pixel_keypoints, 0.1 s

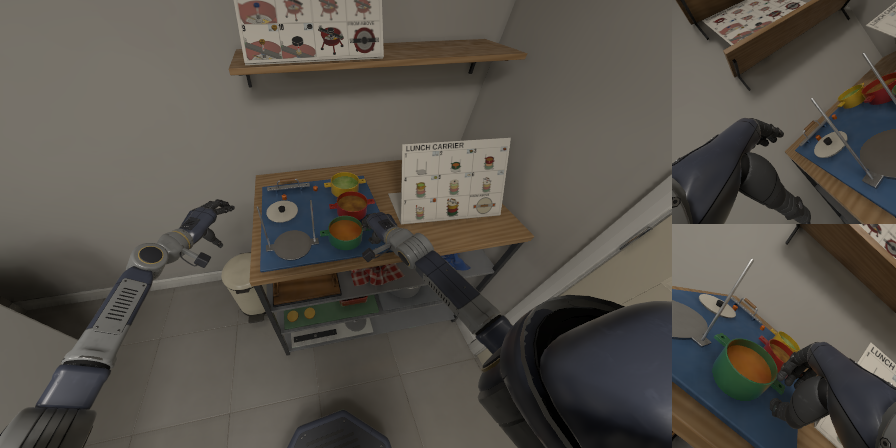R 108 31 810, -15 32 94, -32 -91 26, 26, tips 15 26 124, 21 67 125, 4 67 126, -12 68 122, -28 70 109. L -337 6 746, 16 14 98, -21 97 -10, 96, tips 15 12 123, 21 -106 124, 4 -106 125, -13 -107 122, -28 -104 102. Base. Camera 1562, 0 -69 -72

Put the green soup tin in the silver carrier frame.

R538492492530522491525498495t500499501i500500500m500500500r500500500l500500500 L360492500t500500500i500500500m500500500
